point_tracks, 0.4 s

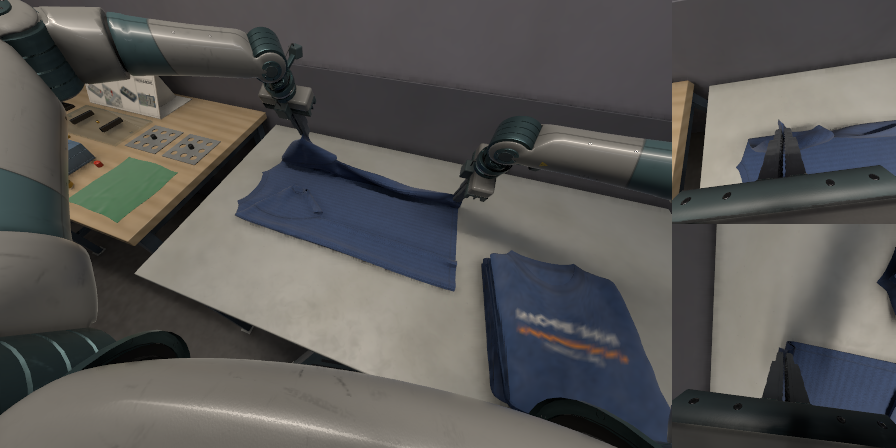R 371 -84 677, 11 29 95, -32 92 -24, 4. L -99 -290 696, 15 16 97, 94 28 -19, 5. Base. Camera 568, 0 -59 -81
0: (477.2, 175.7, 0.563)
1: (458.6, 191.6, 0.680)
2: (457.1, 198.8, 0.674)
10: (289.6, 103.3, 0.579)
11: (306.8, 130.5, 0.694)
12: (299.5, 128.9, 0.698)
base: (0.000, 0.000, 0.000)

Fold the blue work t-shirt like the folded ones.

0: (481.6, 174.9, 0.566)
1: (462.8, 191.4, 0.682)
2: (461.3, 197.2, 0.677)
10: (297.8, 99.0, 0.591)
11: (314.2, 126.7, 0.705)
12: (306.5, 124.9, 0.710)
base: (-0.014, -0.010, 0.032)
